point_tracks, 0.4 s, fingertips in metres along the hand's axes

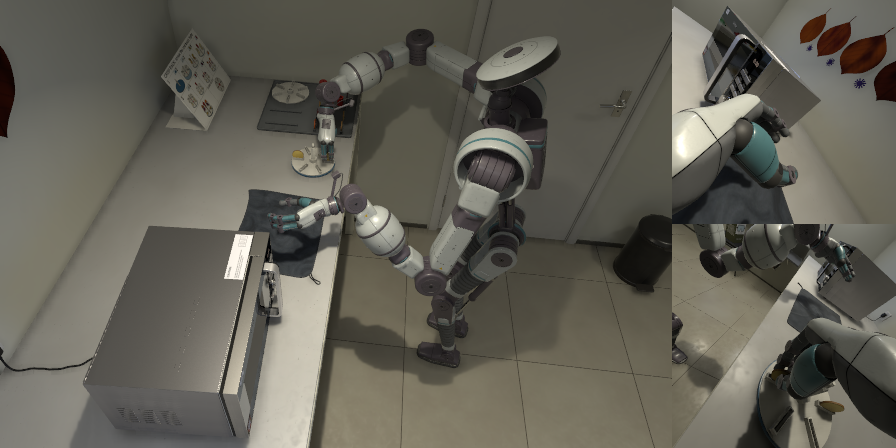R -32 -284 2146, -2 68 73, -14 72 -68, 0, tips 21 47 152, 34 66 154, 9 67 154. L -191 -43 1737, -90 -10 42, 37 -68 64, 56, tips 21 -20 153, 34 -96 154, 9 -96 154. Base. Camera 1439, 2 -68 -73
0: (327.7, 130.4, 2.058)
1: (327.7, 152.4, 2.153)
2: (327.0, 155.5, 2.140)
3 thumb: (0.021, 0.047, 0.152)
4 index: (0.034, 0.066, 0.154)
5 middle: (0.009, 0.067, 0.154)
10: (309.5, 213.4, 1.686)
11: (282.8, 202.7, 1.761)
12: (272.7, 217.7, 1.713)
13 thumb: (0.021, -0.020, 0.153)
14 index: (0.034, -0.096, 0.154)
15 middle: (0.009, -0.096, 0.154)
base: (0.000, 0.000, 0.000)

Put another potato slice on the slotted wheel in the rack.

0: (327.5, 131.4, 2.062)
1: (327.6, 153.4, 2.157)
2: (326.9, 156.5, 2.143)
3 thumb: (0.022, 0.056, 0.149)
4 index: (0.033, 0.061, 0.152)
5 middle: (0.009, 0.062, 0.152)
10: (309.5, 213.5, 1.686)
11: (282.8, 202.8, 1.761)
12: (272.7, 217.9, 1.712)
13 thumb: (0.022, -0.020, 0.153)
14 index: (0.034, -0.097, 0.154)
